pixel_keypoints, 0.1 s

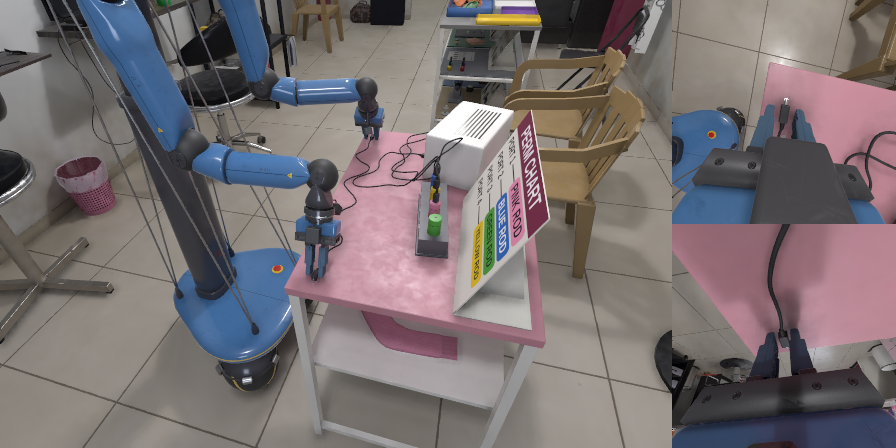R -47 108 942, -7 96 27, 96 13 -23, 20. L 130 -323 1450, 16 43 89, 96 13 -24, 28. Base. Camera 1478, -5 -77 -64

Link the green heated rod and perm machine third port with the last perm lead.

R482494500475566497483568502 L531332500537366502532365498 B500500500
